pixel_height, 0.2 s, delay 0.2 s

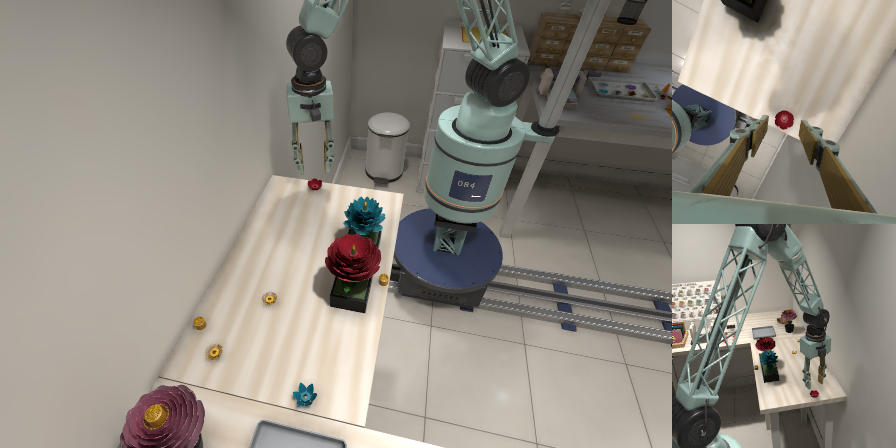R -69 694 960, 1 100 -1, -100 1 -10, 62. Base. Camera 788, 0 70 71, 100 0 0

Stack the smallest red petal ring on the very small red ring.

R314177041501500501500
